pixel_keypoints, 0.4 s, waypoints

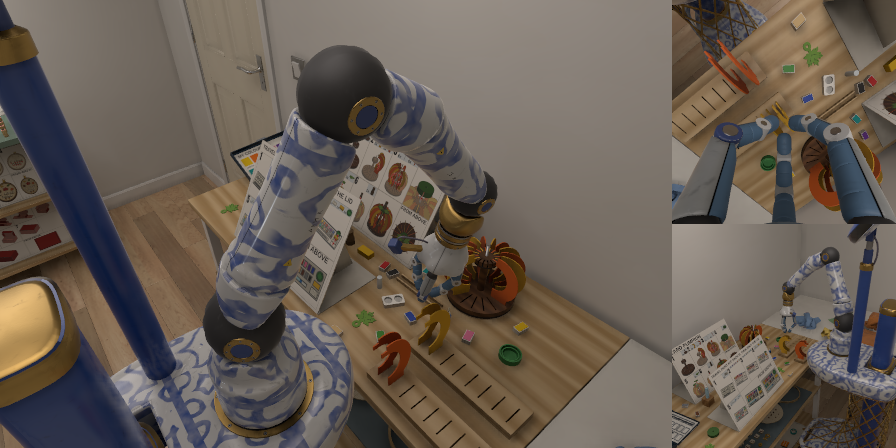R 175 129 867, -15 71 69, 49 -55 68, 14, tips 0 -15 147, 13 7 146, -13 8 146. Base. Camera 821, -6 -80 -60

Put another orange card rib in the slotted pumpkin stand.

R602544489582621479581604479t500500500i500500500m500500500 B500500500
